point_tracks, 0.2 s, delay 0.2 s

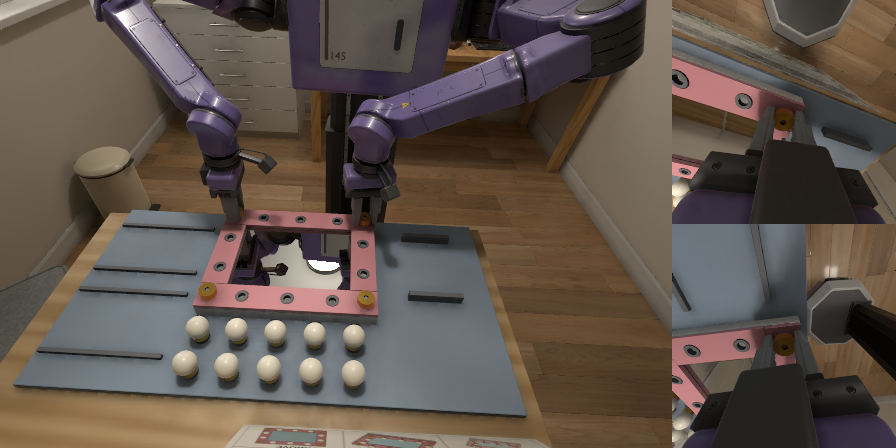R -216 -29 761, -3 72 70, -1 -70 72, 29. L 61 -17 757, -3 71 70, 99 -8 12, 27. Base. Camera 1398, 3 -72 -70
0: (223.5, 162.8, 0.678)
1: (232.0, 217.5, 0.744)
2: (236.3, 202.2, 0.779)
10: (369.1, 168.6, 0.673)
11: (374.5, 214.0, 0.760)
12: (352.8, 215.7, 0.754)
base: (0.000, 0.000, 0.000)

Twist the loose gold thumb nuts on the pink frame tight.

0: (223.4, 162.9, 0.678)
1: (228.1, 219.7, 0.739)
2: (239.8, 200.3, 0.784)
10: (370.4, 169.5, 0.672)
11: (379.4, 216.3, 0.757)
12: (350.3, 215.2, 0.756)
